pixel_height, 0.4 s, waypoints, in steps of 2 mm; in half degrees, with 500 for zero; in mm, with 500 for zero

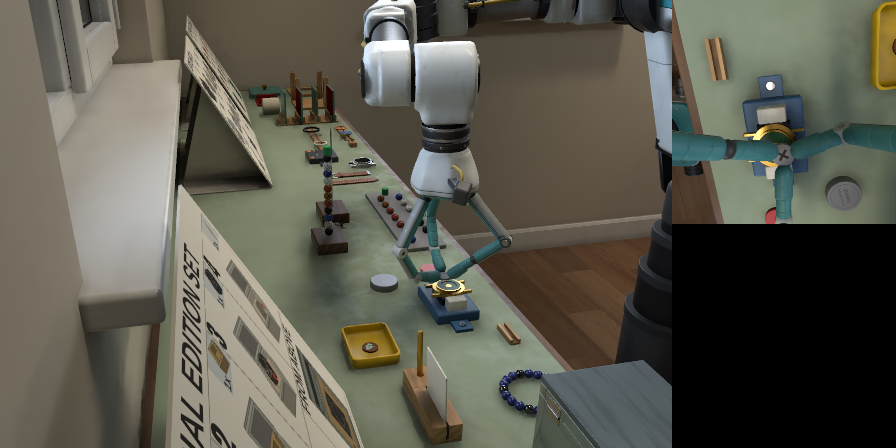R 138 436 773, 3 100 -2, -91 4 42, 13, tips 0 -12 166, 12 6 167, -12 7 167. Camera 1213, -1 40 92, 100 2 0

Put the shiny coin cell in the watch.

R447295385500500500487t500505497i493496496m508496495
